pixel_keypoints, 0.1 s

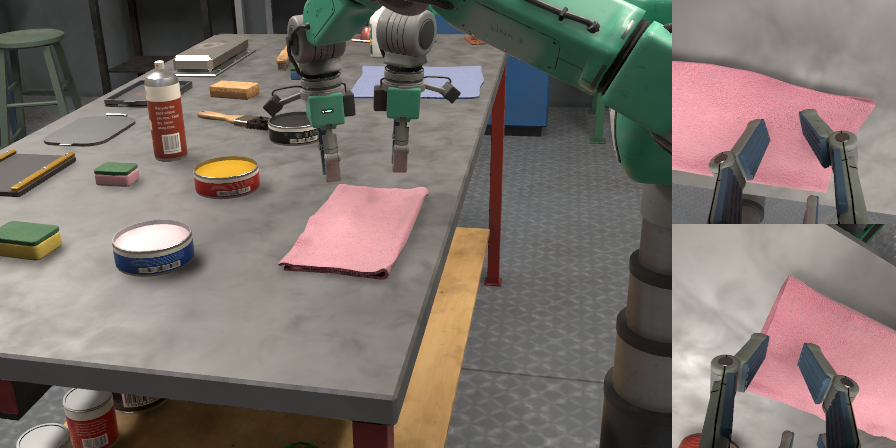R 106 -104 1404, -2 92 40, -2 40 -92, 29. L -8 -86 1360, 10 92 37, -16 -35 92, 29. Base. Camera 533, -5 -92 -40

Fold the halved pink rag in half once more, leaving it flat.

R578310497574408498569422499 L495308530504406529502421530 B500500500
